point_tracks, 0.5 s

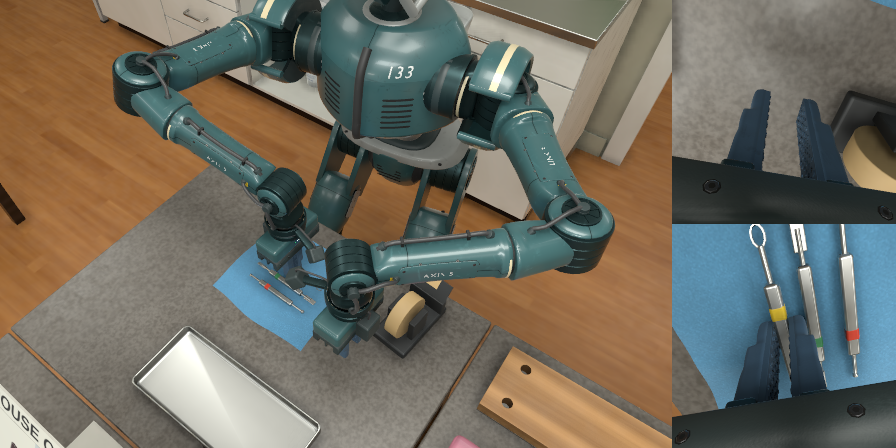R -80 82 1021, 2 63 78, -63 61 -48, 9. L 20 187 870, 1 63 78, 62 -61 49, 22. Base. Camera 877, -1 -62 -78
0: (285.9, 226.6, 0.928)
1: (297.0, 261.8, 1.028)
2: (286.4, 272.1, 1.014)
10: (348.3, 302.3, 0.776)
11: (355.3, 331.9, 0.880)
12: (339.3, 350.8, 0.860)
base: (0.000, 0.000, 0.000)

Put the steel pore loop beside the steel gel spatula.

0: (287.5, 232.1, 0.940)
1: (296.7, 268.1, 1.038)
2: (289.6, 275.2, 1.028)
10: (348.4, 302.2, 0.776)
11: (355.4, 331.9, 0.880)
12: (339.3, 350.7, 0.860)
